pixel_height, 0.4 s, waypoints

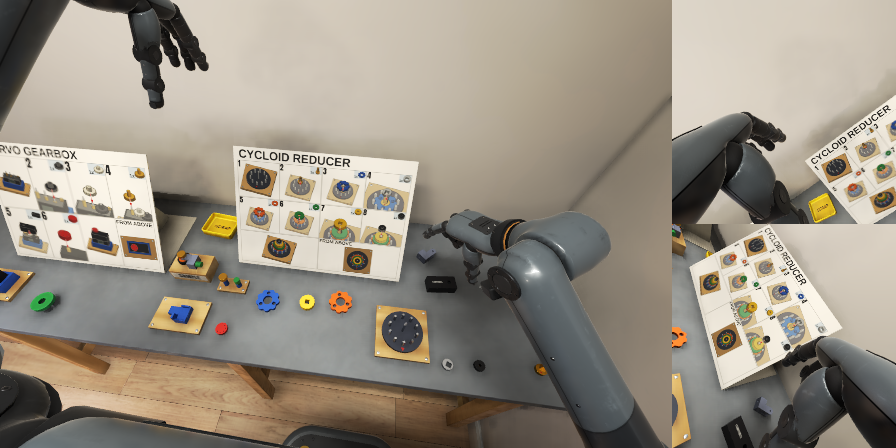R 225 479 323, 6 99 15, -49 -11 87, 71, tips 17 -13 122, 29 105 124, 6 44 75, -13 40 67. L -231 194 437, 0 100 0, -14 0 -99, 96, tips 17 13 122, 29 -106 123, 6 -107 125, -18 -107 121. Base. Camera 671, 0 77 64, 100 0 0

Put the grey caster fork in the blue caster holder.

R455268179483509507500t500500500i500500500m500500500r500500501 L176077477
